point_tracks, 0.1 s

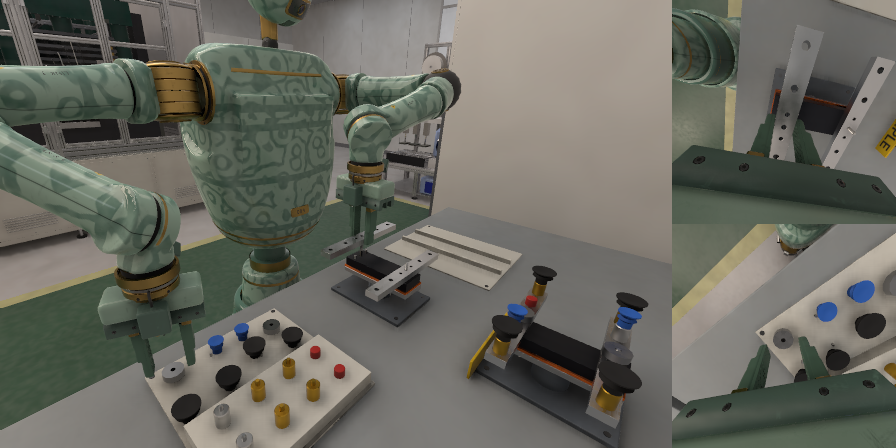R -233 191 451, -1 93 38, 91 -14 38, 41. L 54 24 664, -2 93 38, 72 27 -63, 26. Base. Camera 393, 2 -92 -38
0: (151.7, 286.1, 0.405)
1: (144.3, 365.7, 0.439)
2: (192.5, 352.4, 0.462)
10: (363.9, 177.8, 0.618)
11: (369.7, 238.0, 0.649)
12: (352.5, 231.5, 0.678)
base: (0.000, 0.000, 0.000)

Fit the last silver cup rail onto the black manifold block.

0: (151.9, 286.0, 0.405)
1: (144.5, 365.6, 0.439)
2: (192.7, 352.3, 0.462)
10: (363.8, 181.7, 0.621)
11: (364.9, 239.3, 0.661)
12: (357.4, 236.3, 0.673)
